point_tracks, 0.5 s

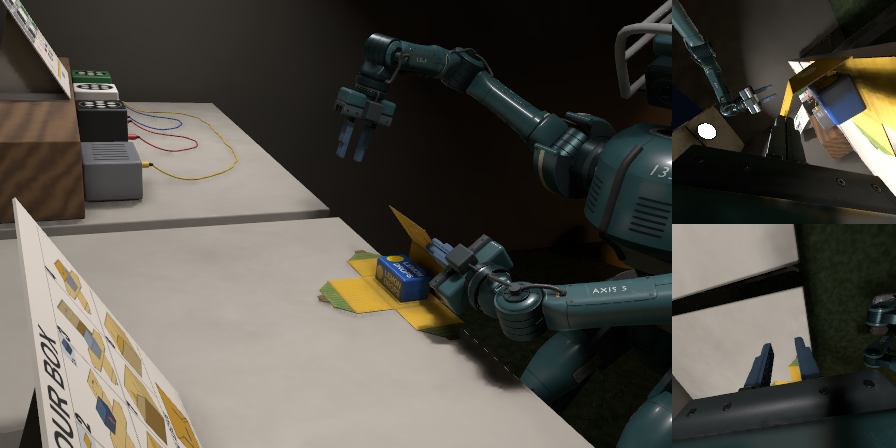R 29 -144 1252, -30 92 24, 87 16 47, 30. L 160 39 983, -40 -36 84, -76 65 -8, 0. Base. Camera 474, 9 -93 -36
0: (367.8, 94.8, 1.223)
1: (338.6, 149.5, 1.240)
2: (359.7, 154.8, 1.264)
10: (480.2, 280.7, 0.882)
11: (430.5, 251.8, 0.982)
12: (439.9, 243.5, 0.984)
base: (0.000, 0.000, 0.000)

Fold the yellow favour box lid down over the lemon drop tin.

0: (367.8, 94.9, 1.223)
1: (338.5, 149.6, 1.240)
2: (359.7, 154.8, 1.264)
10: (476.2, 286.6, 0.882)
11: (427.8, 258.6, 0.984)
12: (435.5, 247.8, 0.983)
